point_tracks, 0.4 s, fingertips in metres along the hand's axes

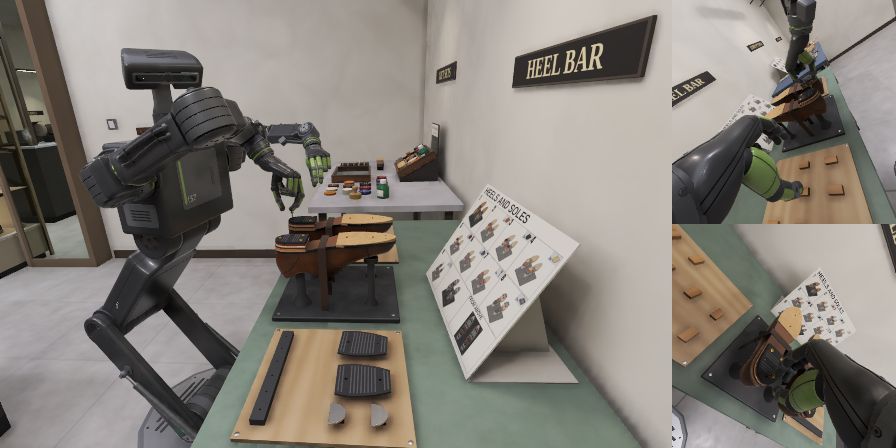R -131 -48 965, 1 99 10, 100 0 -9, 12, tips 15 34 124, 24 60 125, 6 61 126, -9 40 66, -21 39 59. L -68 -146 1225, 13 99 -1, -22 4 97, 67, tips 15 -6 124, 24 -88 126, 7 -87 126, -10 -41 66, -22 -39 59. Base. Camera 1285, -4 -95 -32
0: (285.5, 160.1, 0.953)
1: (280.6, 205.2, 0.967)
2: (292.1, 205.2, 0.964)
3 thumb: (0.015, 0.034, 0.124)
4 index: (0.024, 0.060, 0.125)
5 middle: (0.006, 0.061, 0.126)
6 ring: (-0.009, 0.040, 0.066)
7 little: (-0.021, 0.039, 0.059)
10: (310.8, 145.8, 1.227)
11: (313.2, 182.4, 1.267)
12: (317.5, 178.4, 1.183)
13 thumb: (0.015, -0.006, 0.124)
14 index: (0.024, -0.088, 0.126)
15 middle: (0.007, -0.087, 0.126)
16 ring: (-0.010, -0.041, 0.066)
17 little: (-0.022, -0.039, 0.059)
base: (0.000, 0.000, 0.000)

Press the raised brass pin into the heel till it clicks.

0: (283.7, 160.1, 0.949)
1: (279.9, 205.3, 0.966)
2: (291.3, 205.2, 0.963)
3 thumb: (0.015, 0.033, 0.124)
10: (310.8, 145.8, 1.227)
11: (313.2, 182.4, 1.268)
12: (317.5, 178.4, 1.183)
13 thumb: (0.015, -0.007, 0.124)
15 middle: (0.007, -0.088, 0.126)
17 little: (-0.021, -0.040, 0.059)
